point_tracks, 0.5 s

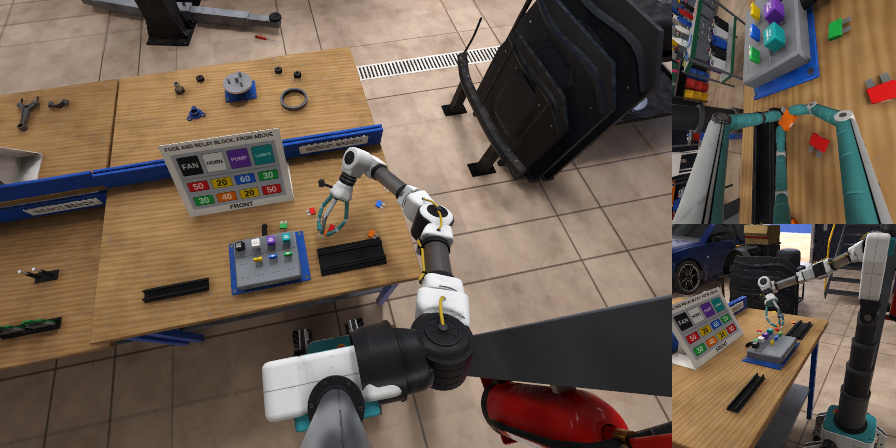R -47 28 1167, -41 85 33, 35 -19 92, 20, tips 0 -11 196, 18 4 198, -19 4 198. Base. Camera 1134, 0 -41 -91
0: (335.5, 202.5, 1.127)
1: (320.3, 231.6, 1.149)
2: (324.5, 229.3, 1.185)
3: (0.000, -0.011, 0.196)
4: (0.018, 0.004, 0.198)
5: (-0.019, 0.004, 0.198)
base: (0.000, 0.000, 0.000)

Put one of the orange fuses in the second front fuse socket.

0: (330.8, 202.2, 1.079)
1: (316.6, 230.9, 1.122)
2: (319.2, 228.5, 1.144)
4: (0.004, 0.002, 0.195)
5: (-0.004, 0.002, 0.194)
